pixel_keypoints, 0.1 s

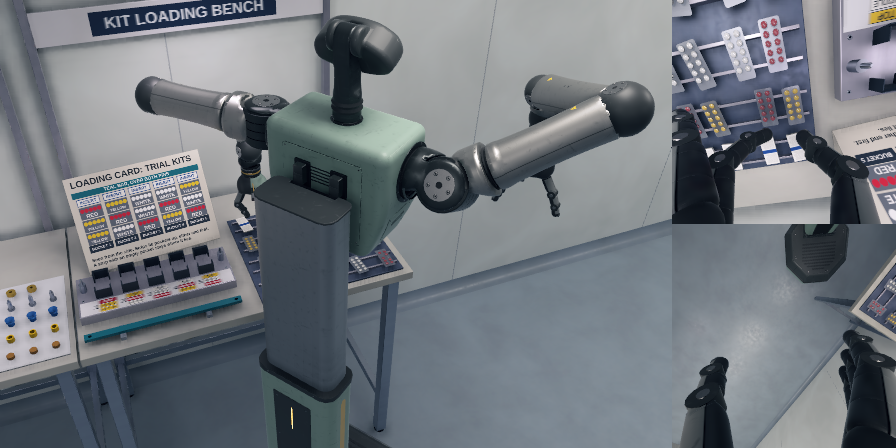R 481 -58 1606, -1 80 60, -83 -34 44, 126, tips 0 -75 145, 23 74 147, 0 74 147, -23 74 147. L -257 -35 2011, -1 80 59, -99 6 -10, 26, tips 0 23 145, 23 -100 132, 0 -21 147, -23 -100 132. Base. Camera 1312, 1 -80 -60

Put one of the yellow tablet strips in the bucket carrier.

R698403500 L409451510404500508421495513t500500500i500498498m500500500r500496496 B500500500
